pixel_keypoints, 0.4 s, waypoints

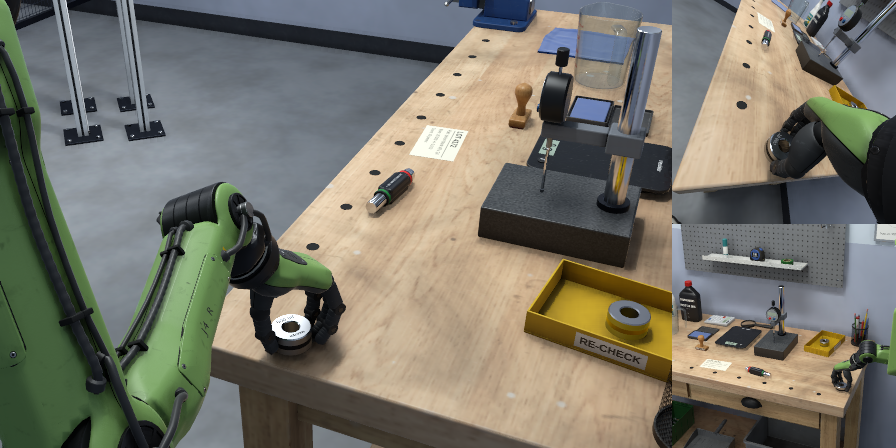R -51 125 921, 0 85 52, 77 -33 54, 41, tips 15 18 124, 22 76 125, 3 73 125, -12 68 122. Camera 605, 0 -85 -52

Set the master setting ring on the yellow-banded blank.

R457473471442620480477601467t501519496i499488498m500493498r500500500
